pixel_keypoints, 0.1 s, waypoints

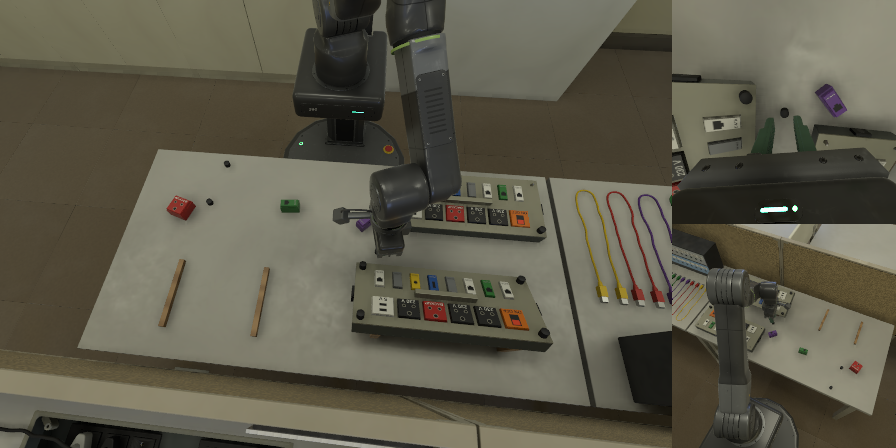R 98 44 700, 2 42 91, -10 -90 42, 27. Base. Camera 1430, -2 -42 -91

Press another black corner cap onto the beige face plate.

R548504548544552540540519542 B500500500
